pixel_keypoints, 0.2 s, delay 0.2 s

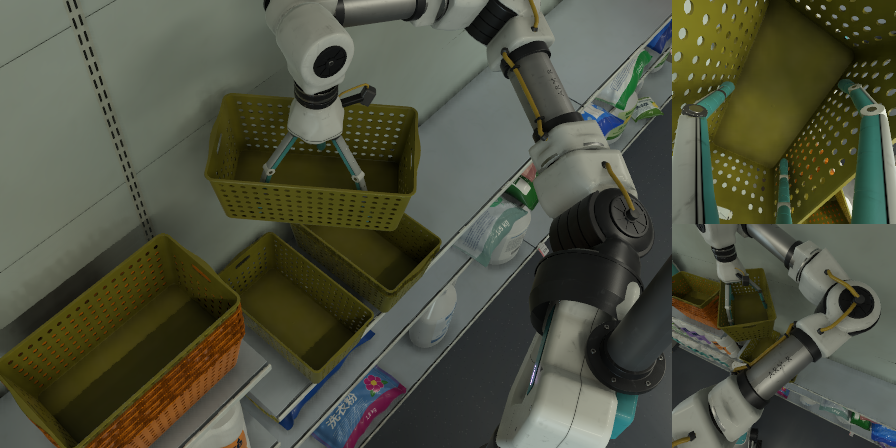R -32 -60 1152, -2 57 82, -8 82 -57, 174, tips 0 -90 202, 83 48 200, -83 47 200. Base. Camera 1443, 2 -57 -82

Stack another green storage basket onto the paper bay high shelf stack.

R442387434435392442458548437t500473489i506515494m489521491 B500500500
